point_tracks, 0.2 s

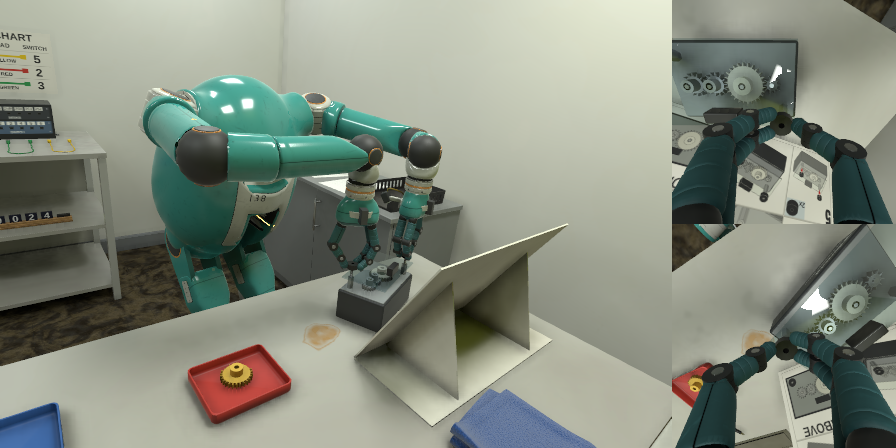R 34 81 874, -9 93 35, 97 0 26, 15, tips 0 -16 145, 12 14 146, -12 17 147. L 167 63 960, -10 93 35, 53 -25 81, 15, tips 0 16 144, 12 -16 146, -12 -16 146. Base. Camera 519, 9 -93 -35
0: (357.1, 207.8, 0.832)
1: (342.9, 260.8, 0.869)
2: (358.5, 260.5, 0.878)
3: (0.000, -0.016, 0.145)
4: (0.012, 0.014, 0.146)
5: (-0.012, 0.017, 0.147)
10: (414.6, 201.3, 0.917)
11: (408.9, 247.4, 0.974)
12: (403.1, 251.9, 0.946)
13: (0.000, 0.016, 0.144)
14: (0.012, -0.016, 0.146)
15: (-0.012, -0.016, 0.146)
base: (0.000, 0.000, 0.000)

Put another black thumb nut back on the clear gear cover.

0: (356.7, 210.0, 0.834)
1: (346.0, 262.9, 0.873)
2: (355.0, 262.6, 0.878)
3: (0.000, -0.006, 0.141)
4: (0.012, 0.008, 0.144)
5: (-0.012, 0.007, 0.143)
10: (414.3, 203.4, 0.919)
11: (407.4, 250.2, 0.970)
12: (404.0, 252.9, 0.953)
13: (0.000, 0.003, 0.140)
14: (0.012, -0.006, 0.143)
15: (-0.012, -0.006, 0.142)
